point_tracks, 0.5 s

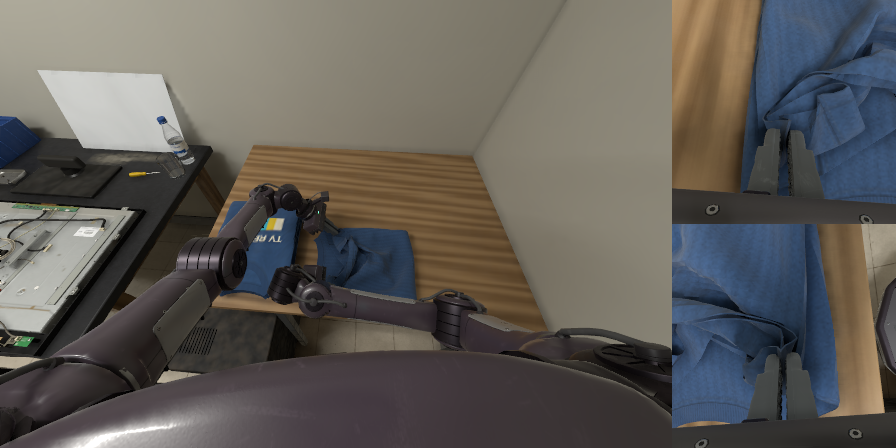R -18 193 672, 44 28 85, -8 96 -27, 4. L -6 23 796, 64 50 59, -9 81 -59, 7. Base. Head -5 54. Camera 706, 0 -58 -81
0: (307.1, 285.6, 0.570)
1: (329.4, 283.3, 0.675)
2: (328.7, 291.4, 0.669)
10: (309.3, 211.6, 0.726)
11: (332.8, 232.5, 0.788)
12: (333.5, 226.3, 0.804)
base: (0.000, 0.000, 0.000)
head: (-0.088, 0.943)

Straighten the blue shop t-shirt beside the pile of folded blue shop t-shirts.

0: (305.1, 285.9, 0.568)
1: (328.0, 275.7, 0.680)
2: (326.0, 299.3, 0.662)
10: (307.1, 211.8, 0.724)
11: (330.1, 237.7, 0.775)
12: (331.9, 221.9, 0.815)
